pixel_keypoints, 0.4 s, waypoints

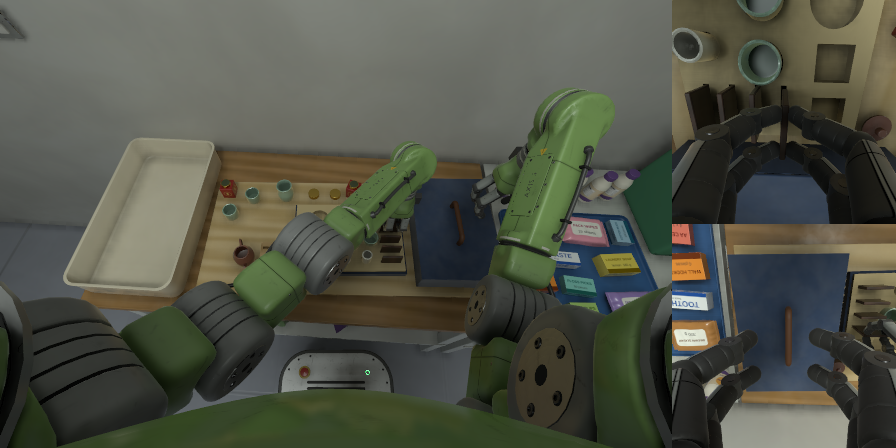R 350 -38 675, 0 47 88, -100 0 0, 43, tips 18 -30 147, 18 30 147, -18 30 147, -18 -30 147. L 157 -6 852, -1 48 88, 0 -88 48, 2, tips 18 10 146, 18 -8 146, -18 -10 146, -18 8 146. Base. Head 0 62. Camera 859, 0 -47 -88

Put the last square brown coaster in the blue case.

R685423500672473500641473500t500500500i500501500m500501500r500501500 L563461501554492499555498504t500496498i500507497m500508497r500492496 B500500500
